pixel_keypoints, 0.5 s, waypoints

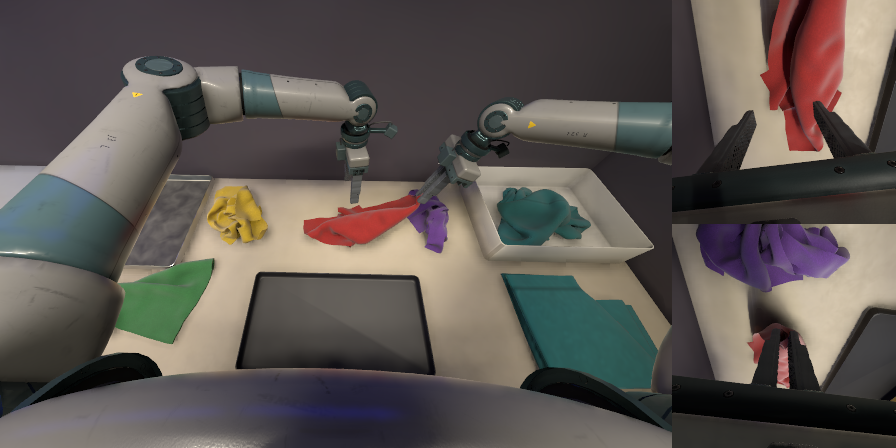R 248 -79 690, -34 53 78, -3 82 -57, 12. L 46 -108 722, 1 57 83, 15 82 -56, 81. Base. Camera 684, 0 -56 -83

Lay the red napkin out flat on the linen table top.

R614413500584453497586462504 L510402550518460556499435531 B500500500
